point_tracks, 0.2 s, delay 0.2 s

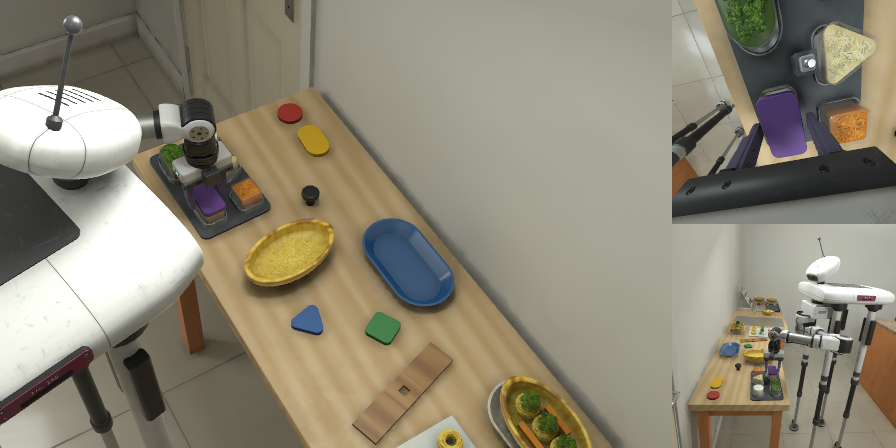R -270 -58 1753, -5 61 79, 83 -41 37, 60. Base. Camera 1418, 5 -61 -79
0: (200.9, 156.4, 1.658)
1: (188.4, 202.8, 1.738)
2: (222.5, 187.6, 1.768)
base: (0.000, 0.000, 0.000)

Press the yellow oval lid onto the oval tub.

0: (200.2, 152.8, 1.649)
1: (187.8, 199.7, 1.729)
2: (221.8, 184.5, 1.758)
